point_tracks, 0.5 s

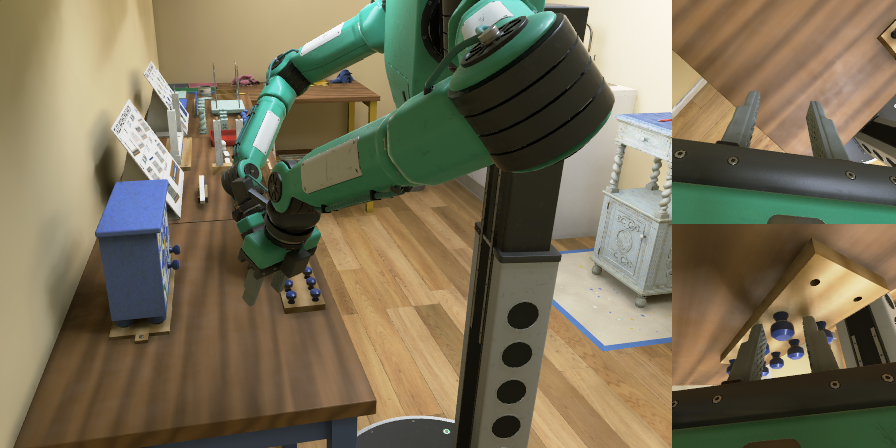R -123 83 1327, 44 90 -1, 61 -30 73, 36. L -110 101 897, -32 72 62, 68 -27 68, 46. Base. Camera 625, 1 -92 -39
0: (257.5, 212.2, 1.327)
1: (272.3, 263.9, 1.306)
2: (289.2, 255.4, 1.347)
10: (284.2, 233.2, 0.823)
11: (279.5, 281.3, 0.920)
12: (246.4, 296.4, 0.875)
base: (0.000, 0.000, 0.000)

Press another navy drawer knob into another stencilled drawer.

0: (257.2, 212.3, 1.327)
1: (272.6, 263.6, 1.307)
2: (288.2, 255.8, 1.345)
